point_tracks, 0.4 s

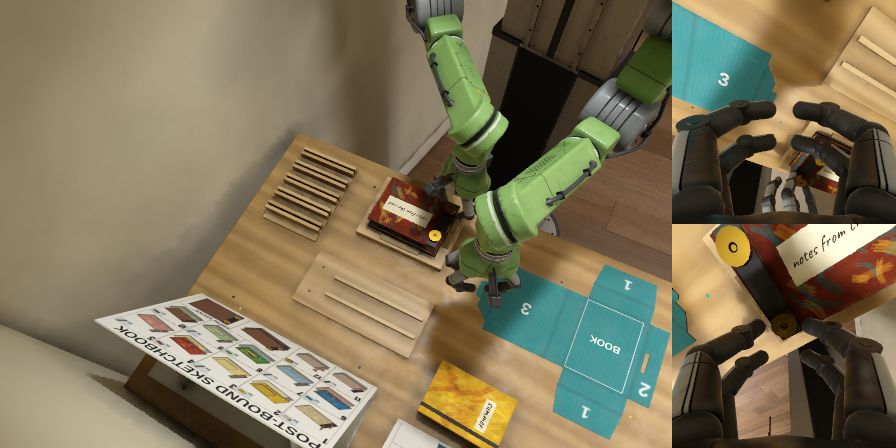R 254 -44 1061, 9 45 89, -50 -75 43, 35, tips 18 -25 147, 18 26 146, -18 25 147, -18 -25 147. L 258 102 931, 10 45 89, -99 -2 12, 14, tips 18 15 131, 18 -15 131, -18 -15 131, -18 15 131. Base. Camera 1014, -9 -45 -89
0: (465.8, 170.2, 0.955)
1: (466.0, 211.5, 1.049)
2: (450.0, 191.9, 1.073)
3: (0.018, -0.025, 0.147)
4: (0.018, 0.026, 0.146)
5: (-0.018, 0.025, 0.147)
6: (-0.018, -0.025, 0.147)
10: (488.9, 253.1, 0.824)
11: (468.1, 279.3, 0.932)
12: (487.2, 279.8, 0.929)
13: (0.018, 0.015, 0.131)
14: (0.018, -0.015, 0.131)
15: (-0.018, -0.015, 0.131)
16: (-0.018, 0.015, 0.131)
base: (0.000, 0.000, 0.000)

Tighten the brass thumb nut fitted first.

0: (466.3, 166.5, 0.934)
1: (465.0, 209.7, 1.029)
2: (451.6, 188.4, 1.053)
4: (0.018, 0.026, 0.147)
10: (495.9, 255.6, 0.816)
11: (461.4, 281.4, 0.927)
12: (506.4, 282.7, 0.917)
13: (0.018, 0.037, 0.139)
14: (0.018, -0.040, 0.142)
15: (-0.018, -0.041, 0.142)
16: (-0.018, 0.040, 0.142)
